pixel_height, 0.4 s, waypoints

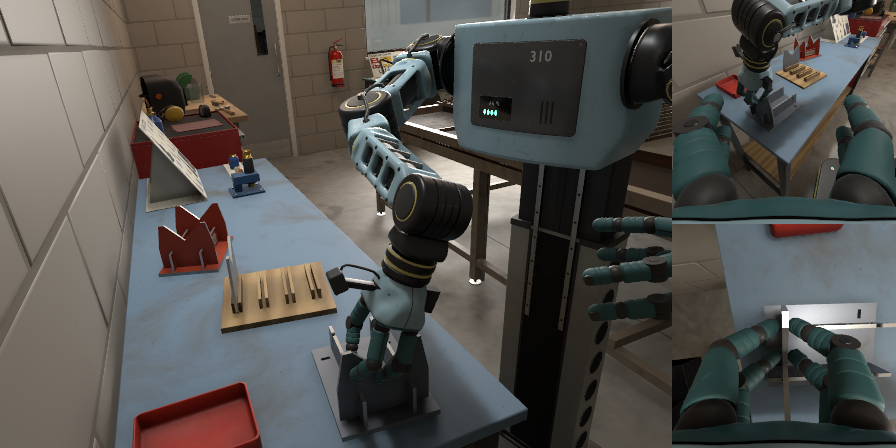R 8 391 450, -38 92 -6, -24 -3 97, 7, tips 18 -12 131, 19 11 131, -19 12 131, -19 -11 131. L 260 244 410, -83 24 50, 52 2 86, 112, tips 19 66 131, 19 -66 131, -19 -66 131, -19 66 131. Base. Camera 477, -3 39 92, 100 8 0

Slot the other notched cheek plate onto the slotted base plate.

R347310154500486500508t500495500i500504500m500504500r500496500 L604263234500500500500 B500500500
